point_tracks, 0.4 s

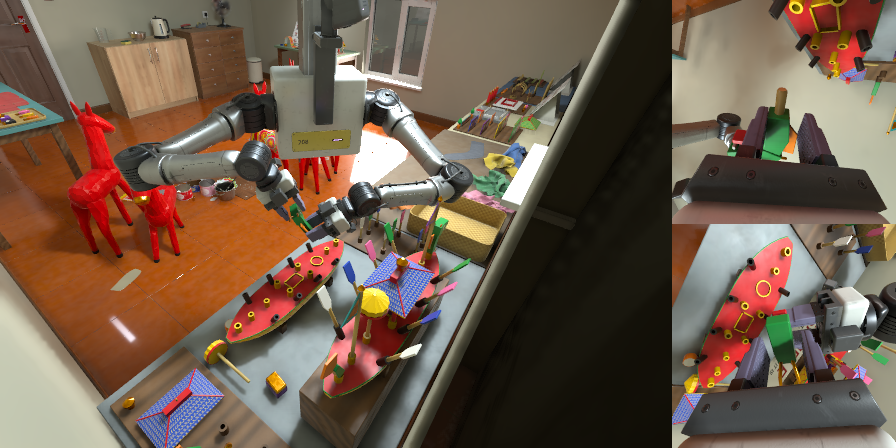R -116 -40 862, 45 63 63, 86 -49 -12, 41. L -72 17 894, -86 49 12, 29 67 -68, 38. Base. Camera 1552, 4 -79 -62
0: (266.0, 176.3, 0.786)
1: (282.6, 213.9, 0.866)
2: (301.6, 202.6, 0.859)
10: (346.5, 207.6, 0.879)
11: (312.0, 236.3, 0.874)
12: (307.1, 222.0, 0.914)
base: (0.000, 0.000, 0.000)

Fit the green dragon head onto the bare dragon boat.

0: (269.9, 181.7, 0.798)
1: (285.9, 218.3, 0.878)
2: (304.6, 207.3, 0.871)
10: (346.4, 207.6, 0.879)
11: (311.5, 235.1, 0.877)
12: (307.4, 223.1, 0.910)
